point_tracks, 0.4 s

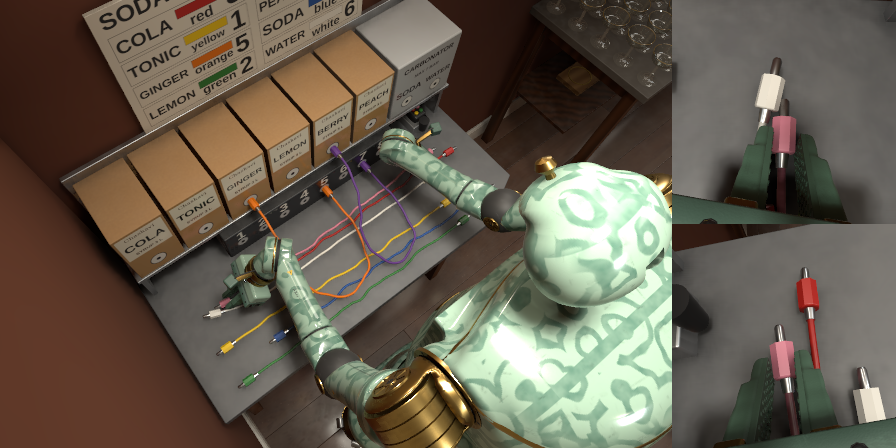R 242 -190 1398, 47 -5 88, 66 68 -31, 17. L -252 179 1228, -61 54 58, -37 -84 39, 18. Base. Camera 1212, 2 -43 -90
0: (409.1, 149.4, 1.293)
1: (419.3, 148.2, 1.404)
2: (429.2, 157.1, 1.393)
10: (255.3, 274.2, 1.158)
11: (226.6, 291.3, 1.235)
12: (231.1, 305.7, 1.220)
base: (0.000, 0.000, 0.000)

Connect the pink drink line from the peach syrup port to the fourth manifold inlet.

0: (409.7, 148.8, 1.287)
1: (422.2, 149.6, 1.396)
2: (427.6, 154.4, 1.390)
10: (255.6, 274.5, 1.154)
11: (227.9, 295.0, 1.228)
12: (230.4, 302.6, 1.220)
